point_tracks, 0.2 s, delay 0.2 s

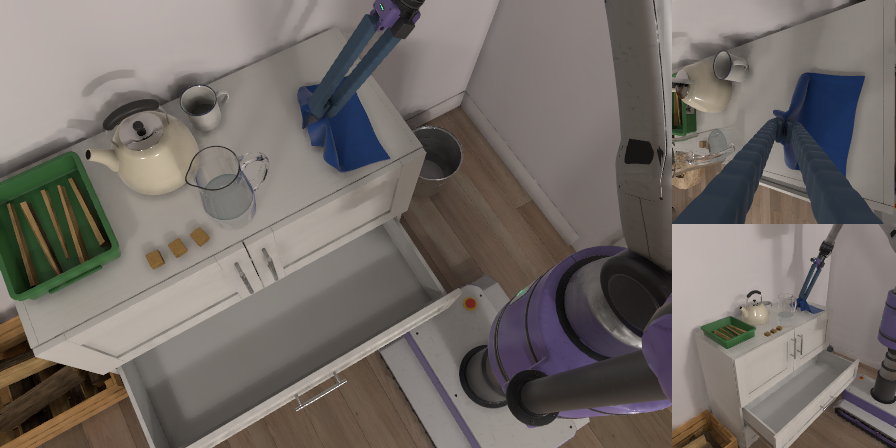R -26 -275 1246, -50 48 72, 79 -8 61, 4. Camera 2021, 1 -37 -93
0: (350.9, 68.3, 1.160)
1: (319.5, 103.7, 1.239)
2: (327.7, 104.3, 1.253)

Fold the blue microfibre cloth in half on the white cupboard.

0: (354.6, 68.3, 1.163)
1: (322.4, 103.5, 1.241)
2: (329.7, 104.1, 1.254)
